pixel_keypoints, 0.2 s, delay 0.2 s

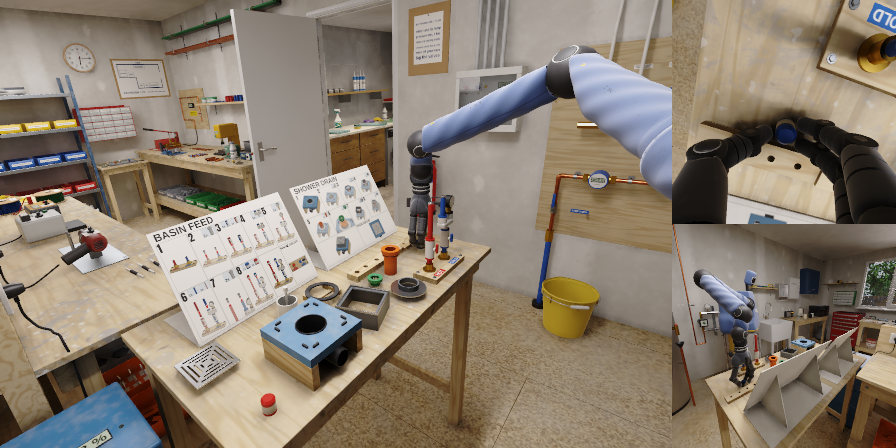R 308 55 1298, 7 93 35, -45 34 -83, 30, tips 0 -27 176, 15 26 178, -15 26 178. Base. Camera 560, -7 -93 -35

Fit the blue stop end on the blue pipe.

R583475500584518496582524504t500507500i500493500m500493500 B500500500
